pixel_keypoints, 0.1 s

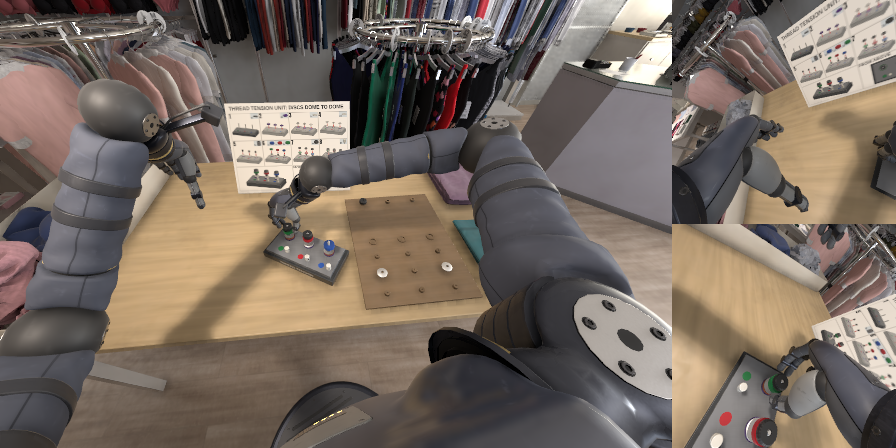R -134 5 620, 0 68 73, -87 -36 34, 35, tips 15 22 125, 24 71 126, 6 71 126, -10 41 66, -21 39 59. L -305 -81 492, 0 67 74, 47 65 -59, 96, tips 15 12 123, 21 -106 124, 4 -106 125, -13 -107 122, -28 -104 102. Base. Camera 547, 0 -67 -74

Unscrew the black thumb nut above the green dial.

R443450501455508496447494507t500500500i500500500m500500500r500500500l500500500 L331365501 B500500500
